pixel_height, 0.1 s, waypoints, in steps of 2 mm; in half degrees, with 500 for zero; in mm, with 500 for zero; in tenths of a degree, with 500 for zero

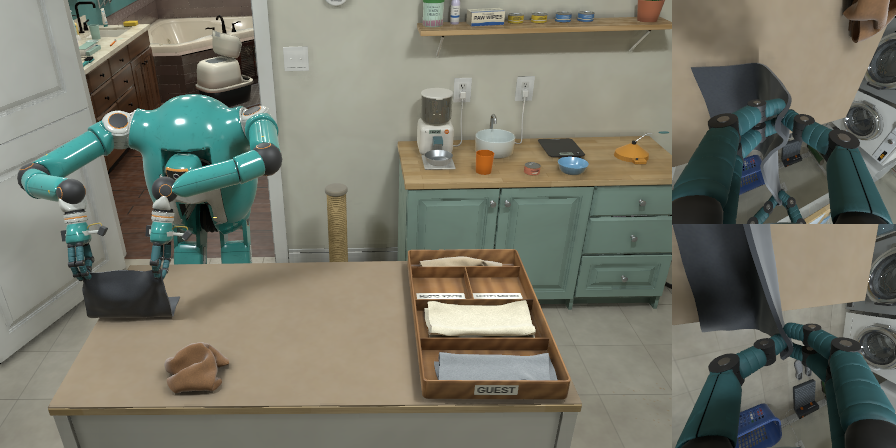R -727 930 1424, 11 90 -42, -2 -42 -91, 0, tips 0 -4 142, 12 7 144, -12 7 144. L -524 930 1420, -14 90 -41, -1 -42 -91, 0, tips 0 5 142, 12 -7 144, -12 -8 145. Base. Camera 1878, -2 48 87, 100 3 0

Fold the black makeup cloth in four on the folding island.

R084275473501500500500t500515491i500487494m500488494 L157273474501499499500t500485491i500513494m500514493 B500500500
